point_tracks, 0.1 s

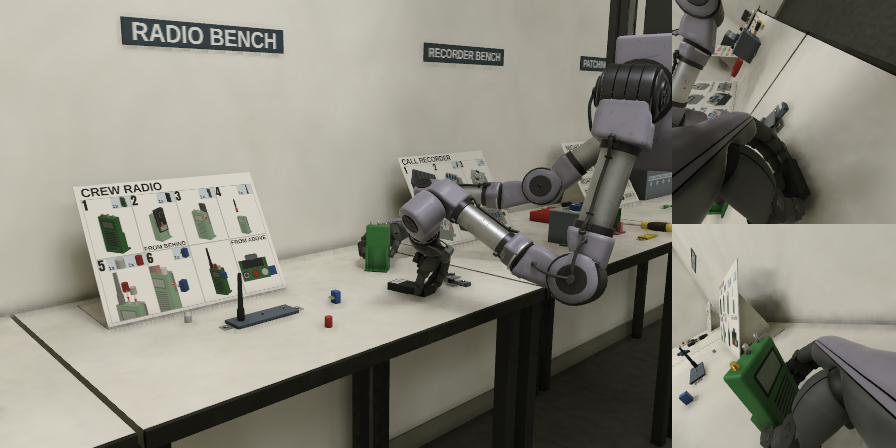R 111 75 1646, -23 65 -72, -96 -4 27, 54, tips 15 13 124, 24 82 125, 5 82 125, -12 43 55, -28 40 51. L 205 143 1432, -25 88 40, -66 15 -74, 40, tips 15 -18 124, 23 -73 125, 5 -73 125, -12 -40 58, -27 -38 54. Base. Camera 1229, -1 -98 -19
0: (385.2, 221.7, 1.732)
1: (391.3, 252.3, 1.636)
2: (363.6, 250.8, 1.655)
3: (0.015, 0.013, 0.124)
4: (0.024, 0.082, 0.125)
5: (0.005, 0.082, 0.125)
6: (-0.012, 0.043, 0.055)
7: (-0.028, 0.040, 0.051)
10: (441.7, 240.0, 1.384)
11: (417.5, 288.9, 1.409)
12: (432.0, 283.0, 1.454)
13: (0.015, -0.018, 0.124)
14: (0.023, -0.073, 0.125)
15: (0.005, -0.073, 0.125)
16: (-0.012, -0.040, 0.058)
17: (-0.027, -0.038, 0.054)
base: (0.000, 0.000, 0.000)

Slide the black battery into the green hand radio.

0: (385.2, 221.7, 1.732)
1: (388.4, 252.2, 1.638)
2: (366.4, 250.9, 1.653)
3: (0.019, 0.047, 0.116)
4: (0.023, 0.064, 0.122)
5: (0.005, 0.064, 0.121)
10: (440.7, 231.9, 1.381)
11: (418.7, 280.5, 1.411)
12: (429.5, 276.2, 1.445)
13: (0.018, -0.047, 0.116)
14: (0.022, -0.058, 0.122)
15: (0.005, -0.059, 0.121)
16: (-0.011, -0.041, 0.057)
17: (-0.027, -0.039, 0.052)
